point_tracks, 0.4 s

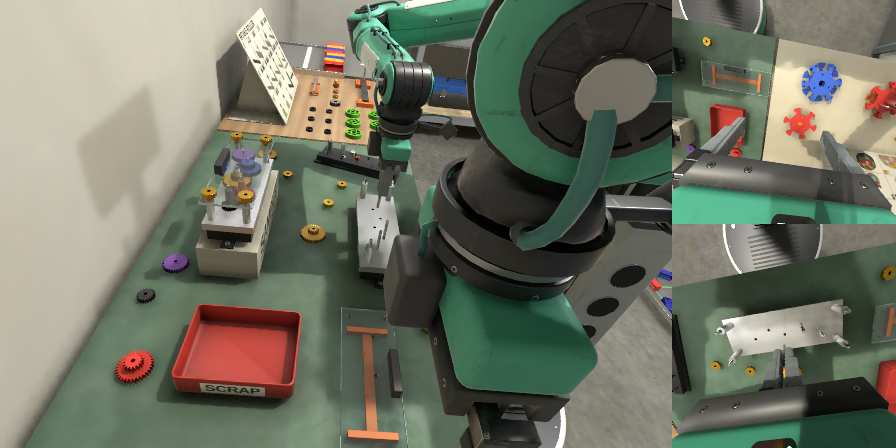R 95 -72 775, -11 78 62, -1 62 -78, 5. L 62 106 253, -10 78 62, -2 62 -78, 110. Base. Camera 552, 10 -78 -62
0: (394.3, 132.1, 0.700)
1: (381.7, 183.9, 0.784)
2: (382.8, 190.8, 0.765)
10: (495.6, 249.7, 0.179)
11: (451.0, 502.1, 0.202)
12: (415.7, 306.2, 0.304)
base: (0.000, 0.000, 0.000)

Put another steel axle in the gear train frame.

0: (389.7, 153.9, 0.726)
1: (378.0, 202.6, 0.808)
2: (378.8, 208.3, 0.792)
10: (494.9, 248.8, 0.179)
11: (450.3, 500.9, 0.203)
12: (415.3, 305.7, 0.305)
